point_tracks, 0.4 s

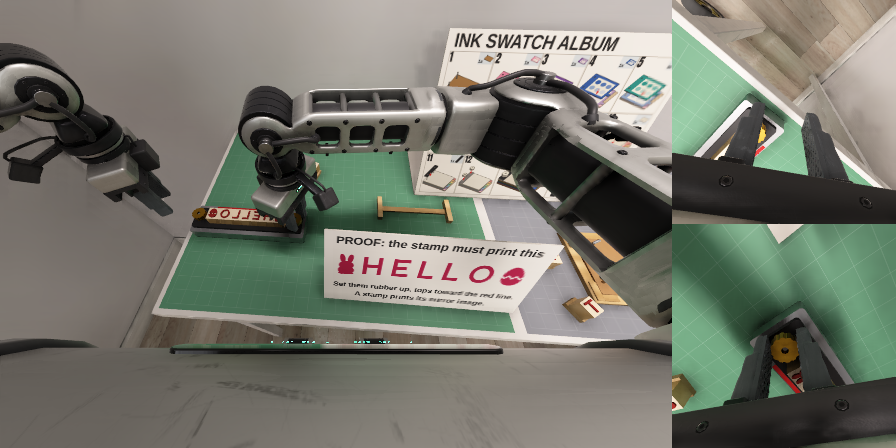R -78 -10 441, 0 51 86, -44 77 -46, 24. L -327 -44 422, 0 52 86, -44 -77 47, 36. Base. Head 0 59. Camera 419, 0 -52 -86
0: (283.5, 175.3, 0.338)
1: (301.2, 209.3, 0.451)
2: (289.5, 226.4, 0.431)
10: (105.3, 148.5, 0.320)
11: (160.3, 189.2, 0.435)
12: (162.7, 210.6, 0.409)
base: (0.000, 0.000, 0.000)
head: (0.001, 1.029)

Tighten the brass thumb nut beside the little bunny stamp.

0: (283.5, 175.3, 0.338)
1: (301.9, 210.5, 0.450)
2: (288.8, 225.1, 0.432)
10: (105.2, 148.5, 0.319)
11: (160.3, 189.2, 0.435)
12: (162.7, 210.6, 0.409)
